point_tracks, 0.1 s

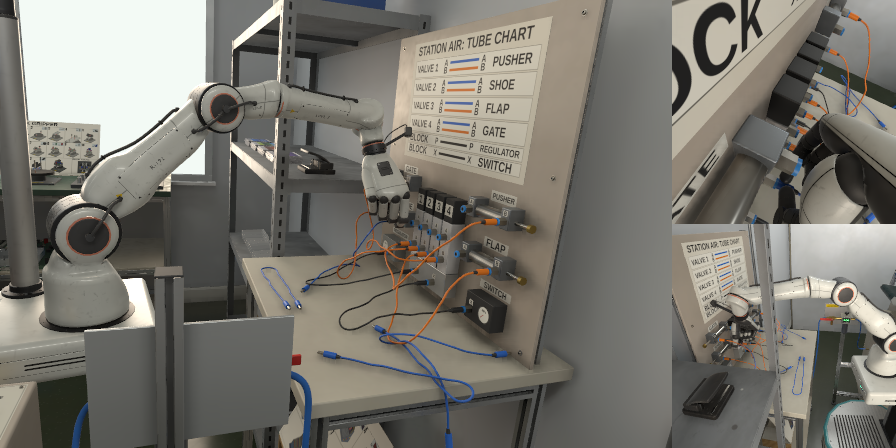R 157 -2 1270, 7 82 57, 28 53 -80, 0, tips 19 54 154, 26 78 157, 9 64 89, -14 62 79, -31 60 72. Base. Camera 1311, 8 -97 -24
0: (392.6, 184.1, 1.201)
1: (391.0, 220.3, 1.278)
2: (393.8, 224.2, 1.262)
3: (0.019, 0.054, 0.154)
4: (0.026, 0.078, 0.157)
5: (0.009, 0.064, 0.089)
6: (-0.014, 0.062, 0.079)
7: (-0.031, 0.060, 0.072)
base: (0.000, 0.000, 0.000)

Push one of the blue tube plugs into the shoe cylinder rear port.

0: (393.8, 184.0, 1.203)
1: (392.1, 220.1, 1.280)
2: (395.0, 224.0, 1.264)
3: (0.027, 0.072, 0.144)
4: (0.030, 0.059, 0.145)
6: (-0.014, 0.062, 0.078)
